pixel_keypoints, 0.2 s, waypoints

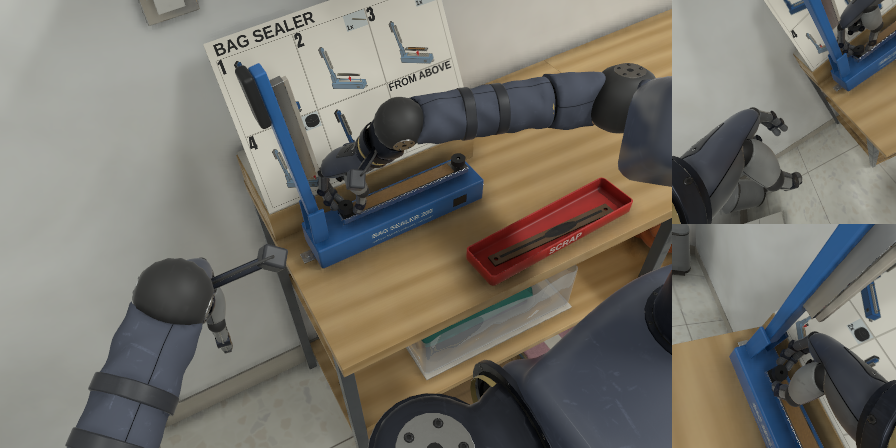R 18 -33 997, 14 66 74, -86 -30 42, 25, tips 15 27 124, 23 68 125, 6 67 125, -10 40 65, -21 39 58. L -156 123 761, 12 66 74, 41 65 -64, 70, tips 15 -5 124, 24 -89 125, 7 -89 125, -10 -40 66, -21 -39 60. Base. Camera 810, -12 -66 -74

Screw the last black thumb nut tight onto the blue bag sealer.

R500390499520471504498467495t501504500i500498500m500498499r499500502l500500500 L352555500390681498370600502t500500500i500501500m500501500r500500500l500500499 B500500500
